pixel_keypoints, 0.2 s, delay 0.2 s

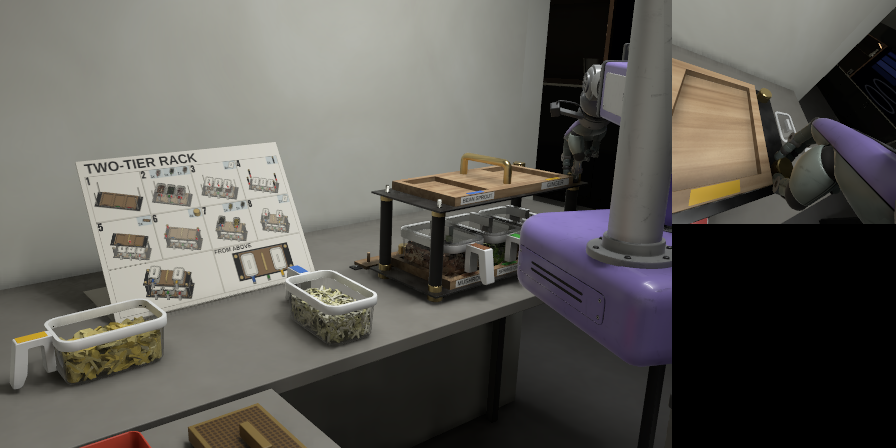R 512 -108 1407, 0 96 27, 11 -27 96, 18, tips 14 35 121, 24 64 122, 7 70 123, -8 29 65, -17 31 59. Base. Camera 1274, 0 -96 -27

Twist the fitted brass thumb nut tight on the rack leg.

R740340503739426500731421505t500498500i500502500m499501500r500500501l500500501 B500500500
